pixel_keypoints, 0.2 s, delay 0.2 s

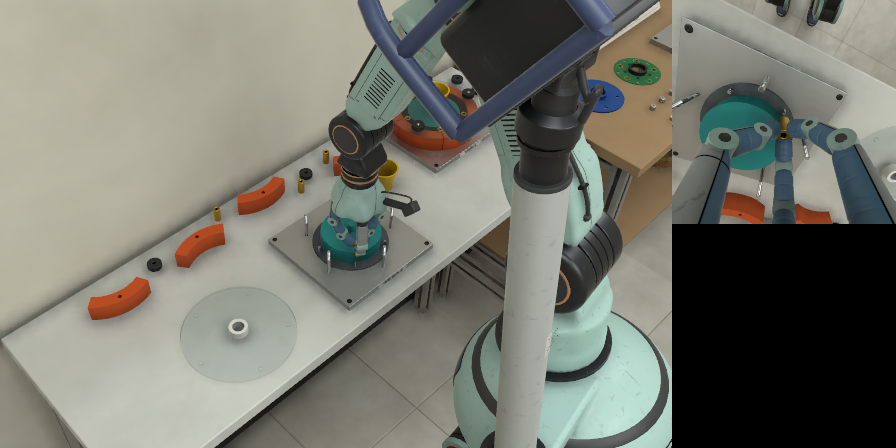R 37 31 1377, 0 70 72, -80 43 -42, 8, tips 0 -12 146, 10 6 146, -10 6 147. Base. Camera 1932, 1 -69 -72

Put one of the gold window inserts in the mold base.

R521451501524523500515530502t500506497i493498497m509493494 B500500500
